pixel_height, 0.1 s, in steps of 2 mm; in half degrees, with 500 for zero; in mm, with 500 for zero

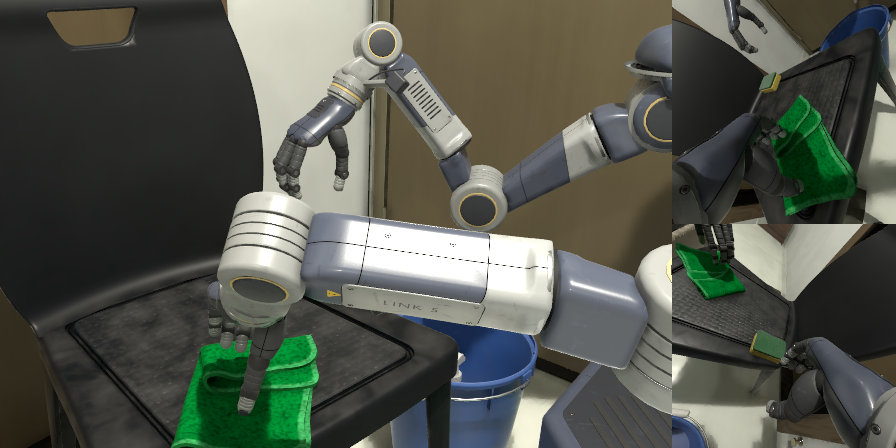R -29 344 979, 0 100 0, -87 0 -49, 60, tips 15 10 124, 21 84 125, 4 85 125, -13 85 121, -27 87 109. L -89 406 575, -23 97 4, 6 6 -100, 75, tips 15 -5 126, 21 -92 126, 4 -98 125, -13 -95 122, -28 -93 108. Camera 904, 0 38 92, 100 0 0

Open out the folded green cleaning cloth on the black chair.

R316186280500500500501t500499500i500500500m500500500r500500500l500500500 L247371250500500500488t500495499i500508499m500512500r500510500l500503501
